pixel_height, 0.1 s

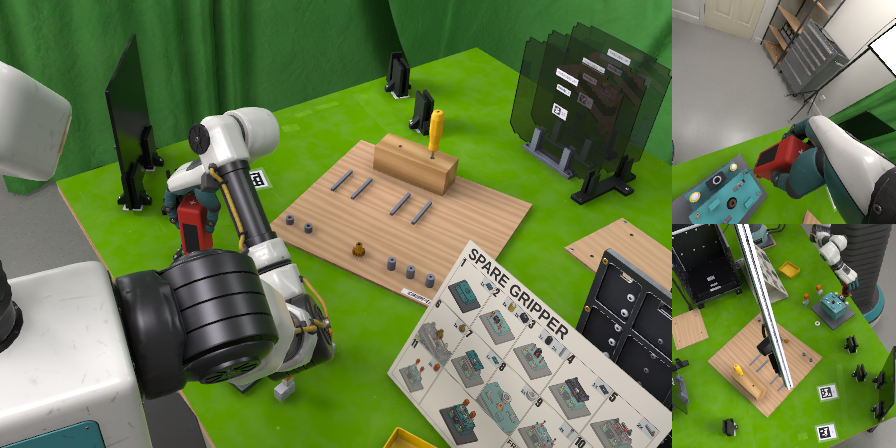R -212 813 928, 0 100 -2, -95 1 32, 36, tips 13 22 124, 21 72 126, 4 74 126, -12 62 121, -28 67 109. Base. Camera 1088, 2 66 75, 100 -3 0

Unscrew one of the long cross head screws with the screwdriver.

R194222275500500500485t506539485i499476492m500485495r500500500l500500500 B500500500
